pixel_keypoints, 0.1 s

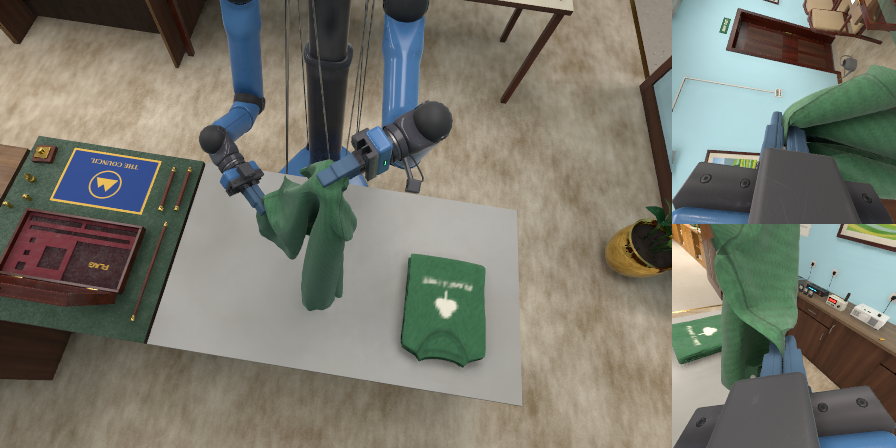R -183 -40 996, 59 80 -10, -67 42 -61, 6. L -18 -78 701, -87 49 -10, 5 30 95, 7. Base. Camera 1396, 4 -38 -92

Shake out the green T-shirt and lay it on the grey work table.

R395411488420467482414470485 L546381509493438502493430509 B500500500
